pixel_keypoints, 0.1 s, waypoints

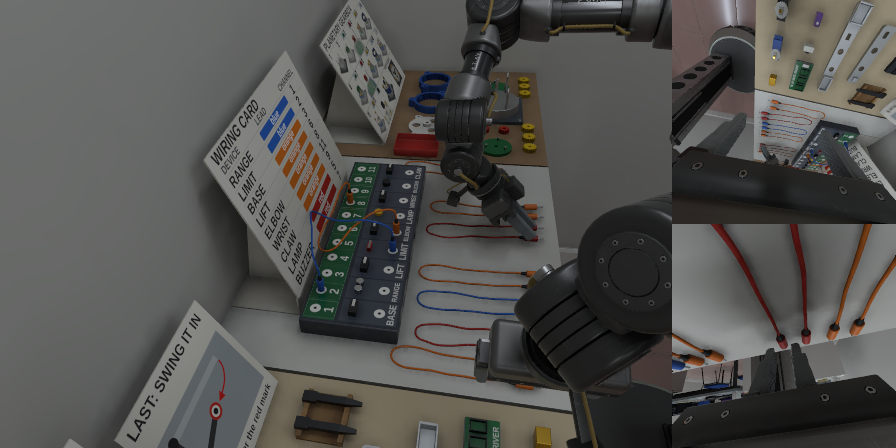R 379 9 1073, 70 64 32, 23 -62 75, 22. L 209 161 566, 17 44 88, -97 -8 22, 100. Base. Camera 739, -8 -78 -63

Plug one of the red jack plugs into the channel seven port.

R652455509689523508688503508 L721688500640716500760742500 B500500499
